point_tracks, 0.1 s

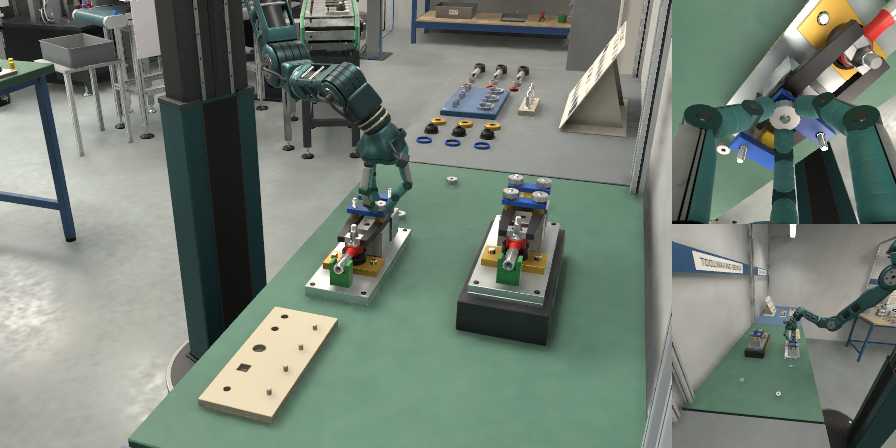R 87 -42 1415, 0 90 44, -99 -7 14, 20, tips 0 -18 151, 16 10 152, -16 9 152. Base. Camera 699, -2 -90 -43
0: (380.9, 143.3, 1.363)
1: (389.5, 202.0, 1.413)
2: (369.0, 200.7, 1.418)
3: (0.000, -0.018, 0.151)
4: (0.016, 0.010, 0.152)
5: (-0.016, 0.009, 0.152)
base: (0.000, 0.000, 0.000)

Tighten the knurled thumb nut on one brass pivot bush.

0: (380.3, 143.3, 1.363)
1: (384.8, 203.1, 1.408)
2: (373.8, 200.2, 1.421)
3: (0.000, -0.005, 0.145)
4: (-0.006, 0.000, 0.139)
5: (0.005, 0.001, 0.141)
